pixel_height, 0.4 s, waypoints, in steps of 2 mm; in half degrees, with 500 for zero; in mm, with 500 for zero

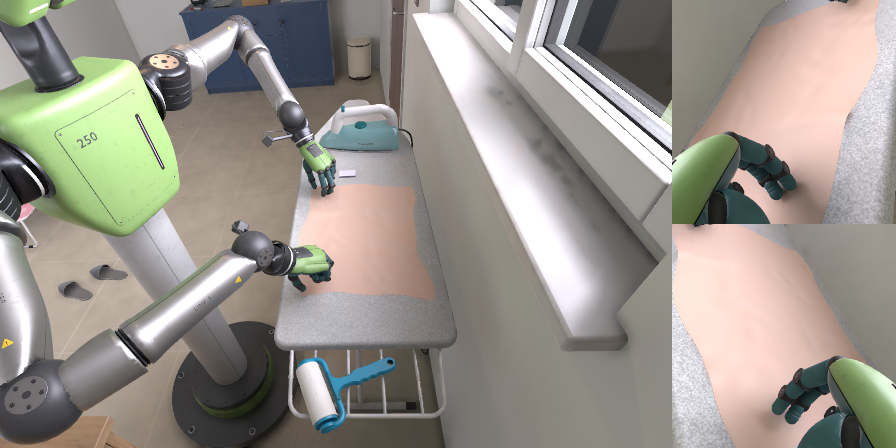R -109 644 493, 1 100 1, 78 -1 63, 35, tips 15 22 125, 23 72 125, 6 72 126, -10 40 66, -21 39 60. L -103 653 841, 1 100 -2, -68 2 74, 36, tips 15 -22 124, 24 -72 125, 7 -72 125, -10 -40 66, -21 -39 60. Camera 1547, -6 69 72, 100 8 0

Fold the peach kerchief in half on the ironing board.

R311281450500500500501t500500500i500500500m500500500r500500500l500500500 L319187447500500500501t500501500i500500500m500500500r500500500l500500500
